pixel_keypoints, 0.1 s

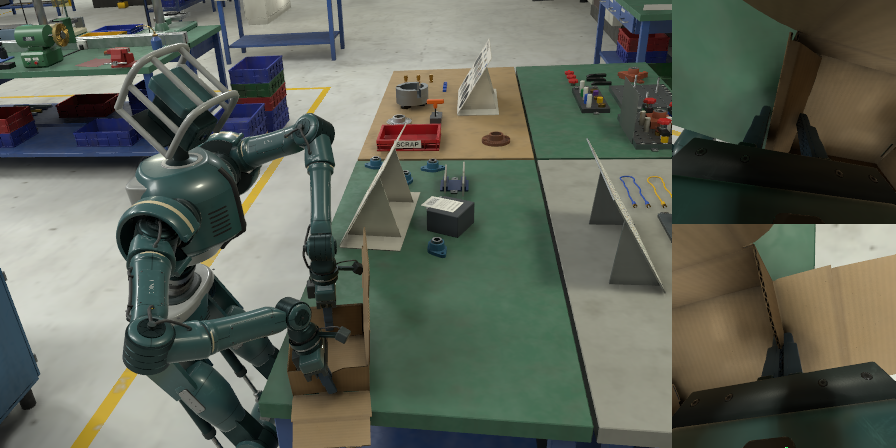R -11 356 1410, 38 82 43, 1 46 -89, 3. L -17 239 1596, 8 88 46, 1 46 -89, 38. Base. Camera 986, -8 -88 -46

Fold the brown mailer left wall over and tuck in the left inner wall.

R473683502494739499494747503 L489590500492661500492637504 B500500500
